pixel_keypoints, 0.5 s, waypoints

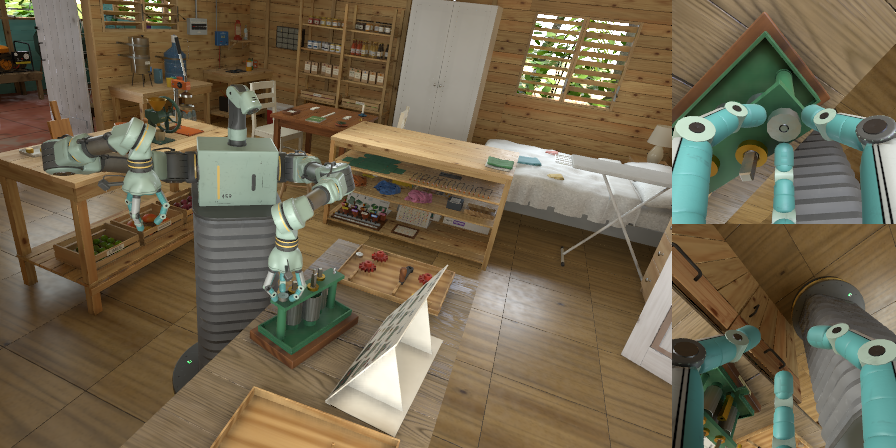R -523 -8 1236, -10 90 43, 0 -43 90, 46, tips 0 -31 147, 27 16 147, -27 15 146. L -145 192 1239, -11 89 44, -77 21 -61, 35, tips 0 25 146, 22 -13 146, -22 -13 146. Base. Camera 910, 10 -90 -43

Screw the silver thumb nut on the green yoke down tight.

R306433500304503497314486503t500500500i500500500m500501500 L449546500449610498444595502t500499500i499500500m499500500 B500500500
